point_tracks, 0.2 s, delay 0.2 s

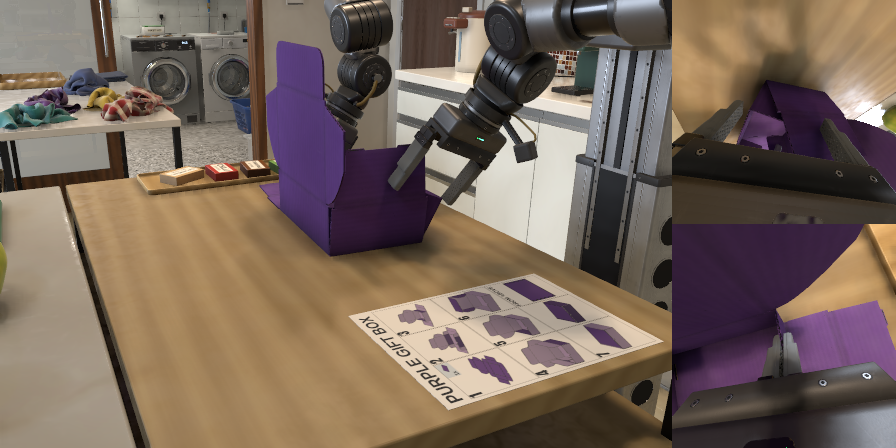R -59 -77 1112, -51 85 11, -33 -32 89, 2. L 129 -52 934, -53 74 42, -74 -16 -66, 108. Base. Camera 351, 0 -94 -33
0: (336.6, 117.7, 1.098)
1: (302.8, 179.9, 1.102)
2: (299.2, 176.6, 1.122)
10: (475.8, 120.2, 0.884)
11: (394.3, 177.7, 0.891)
12: (451.7, 195.2, 0.976)
base: (0.000, 0.000, 0.000)

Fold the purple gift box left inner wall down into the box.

0: (335.8, 120.8, 1.099)
1: (303.3, 183.5, 1.104)
2: (299.9, 180.5, 1.122)
10: (451.0, 119.6, 0.895)
11: (371.5, 176.8, 0.893)
12: (429.1, 198.4, 0.978)
